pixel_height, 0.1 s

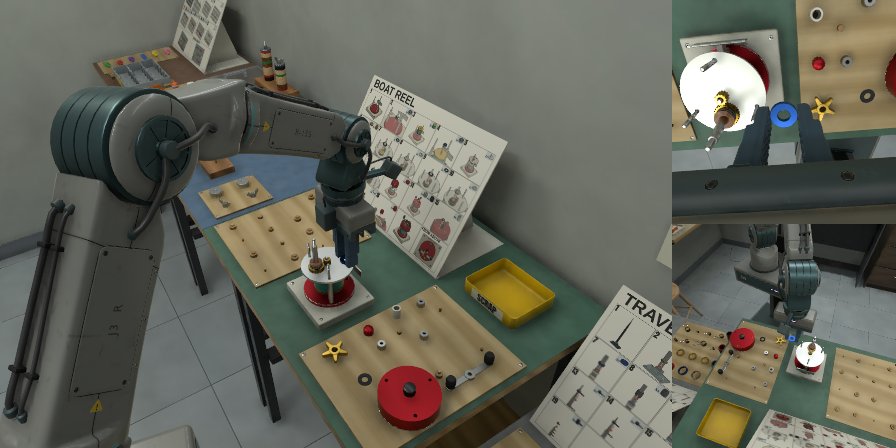R -13 577 666, -1 100 -1, 51 0 -86, 23. Camera 731, -3 61 79, 100 5 0

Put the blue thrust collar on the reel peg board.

R368279122500500500491
